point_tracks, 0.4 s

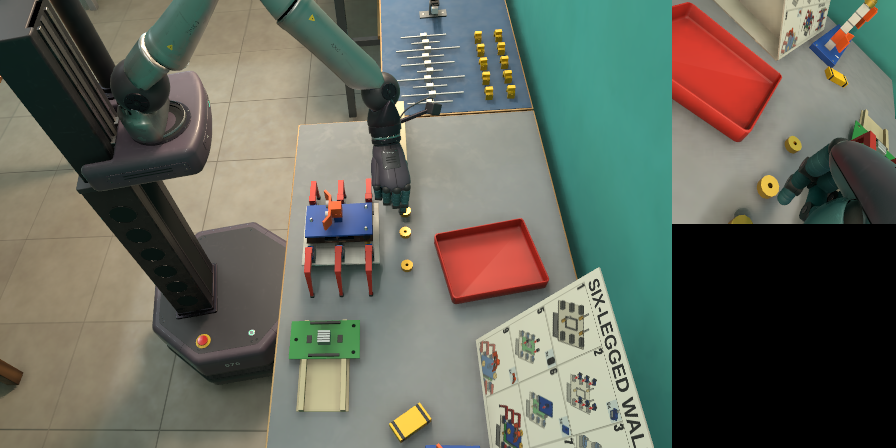R 136 -50 1142, 11 59 80, 10 80 -60, 22, tips 15 21 125, 15 71 126, 7 44 74, -10 40 66, -22 39 59. Base. Camera 972, -12 -57 -81
0: (397.6, 161.8, 1.045)
1: (396.8, 192.3, 1.154)
2: (400.2, 207.2, 1.129)
3: (0.015, 0.021, 0.125)
4: (0.015, 0.071, 0.126)
5: (0.007, 0.044, 0.074)
6: (-0.010, 0.040, 0.066)
7: (-0.022, 0.039, 0.059)
base: (0.000, 0.000, 0.000)

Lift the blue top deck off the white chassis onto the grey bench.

0: (364.2, 151.2, 0.970)
1: (367.5, 184.6, 1.079)
2: (368.9, 200.1, 1.055)
3: (0.015, 0.022, 0.125)
7: (-0.021, 0.039, 0.059)
